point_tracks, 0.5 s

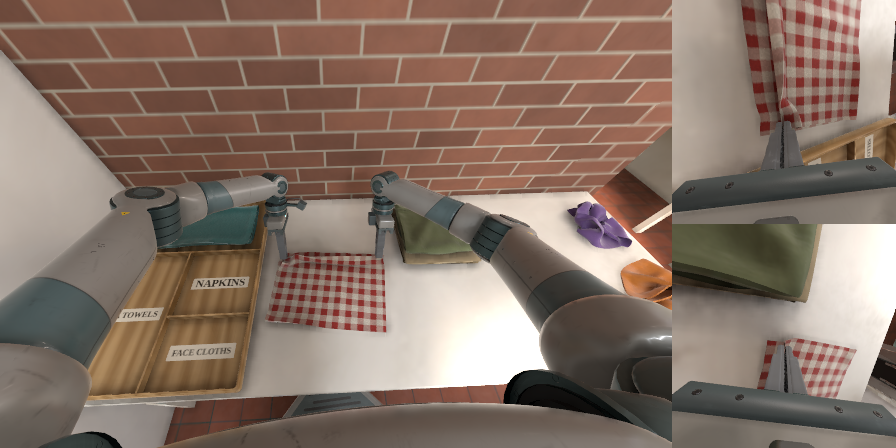R 153 105 864, 1 88 47, 4 47 -88, 2. L -186 109 861, 2 88 47, 4 47 -88, 2. Base. Head -7 51. Camera 1580, 0 -63 -78
0: (380.6, 222.8, 0.807)
1: (377.3, 250.7, 0.873)
2: (378.5, 254.3, 0.854)
10: (278.2, 224.1, 0.804)
11: (282.2, 255.6, 0.851)
12: (283.1, 252.0, 0.871)
base: (0.000, 0.000, 0.000)
head: (-0.114, 0.884)

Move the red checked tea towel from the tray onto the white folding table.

0: (378.8, 222.0, 0.834)
1: (376.4, 250.4, 0.894)
2: (377.5, 253.3, 0.876)
10: (280.0, 223.1, 0.832)
11: (283.3, 254.6, 0.872)
12: (284.2, 251.2, 0.893)
